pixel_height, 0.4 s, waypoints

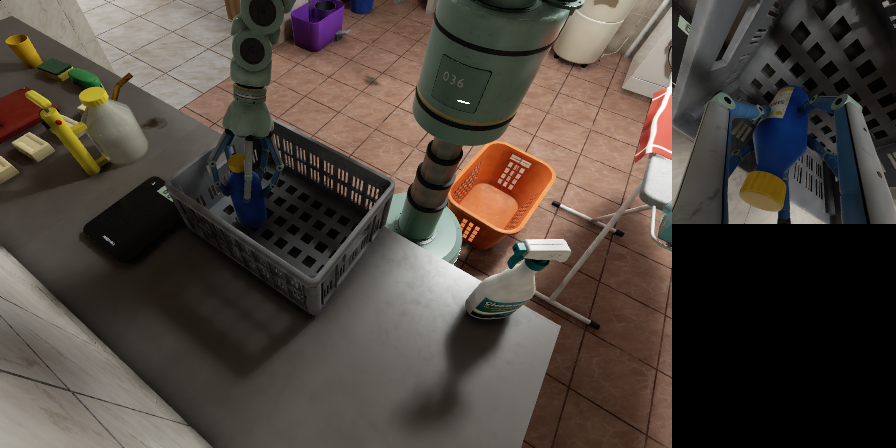R -180 593 498, -15 93 -33, 74 -11 -66, 61, tips 0 -40 191, 39 -13 190, 20 28 191, -21 29 190, -38 -12 190. Camera 735, 2 82 57, 100 -3 0

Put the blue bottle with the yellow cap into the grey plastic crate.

R248197115500500501493t500499500i501500500m500501500r500501500l499500500
